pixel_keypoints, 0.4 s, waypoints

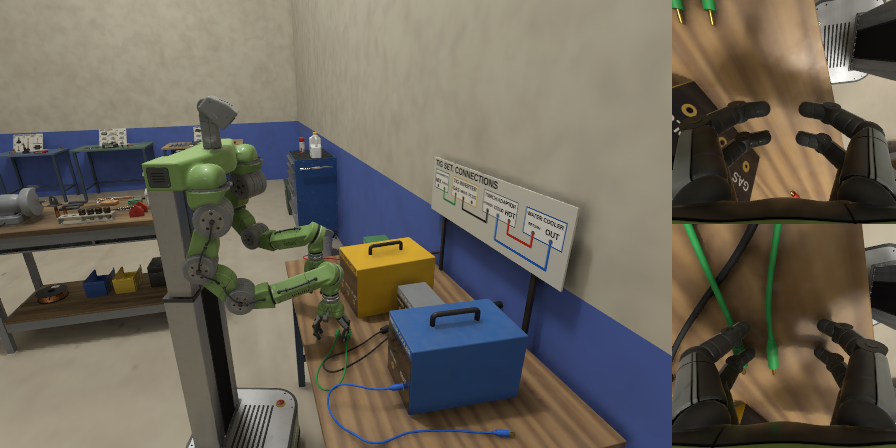R -15 409 1366, 2 94 35, -98 -5 19, 74, tips 18 -45 147, 18 45 147, -18 45 147, -18 -45 147. L -75 274 1499, 2 94 35, -98 -4 18, 27, tips 19 22 131, 18 -22 130, -18 -22 130, -18 22 130. Base. Camera 877, -2 -94 -35

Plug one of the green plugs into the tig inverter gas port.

R498623498510666499489662498t500506492i500494493m500494493r500506493 L479559500i500500500m500500500r500500500 B500500500
